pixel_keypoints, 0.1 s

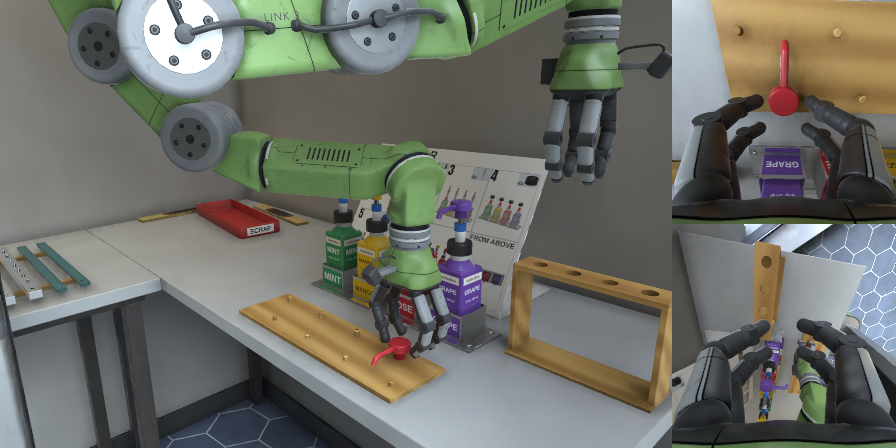R 303 -69 668, 3 96 27, -64 22 -74, 29, tips 18 -22 147, 18 22 147, -18 23 147, -18 -22 147. L 110 174 816, 2 96 27, -65 -19 74, 44, tips 19 30 147, 18 -30 146, -18 -30 146, -18 30 146. Base. Camera 1220, -3 -96 -27

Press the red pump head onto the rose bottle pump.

R749268500746413502734422497t500500500i500500500m500499500r500500500 L572558500559661492582677507t500489500i500510500m500511500r500489500 B500500500
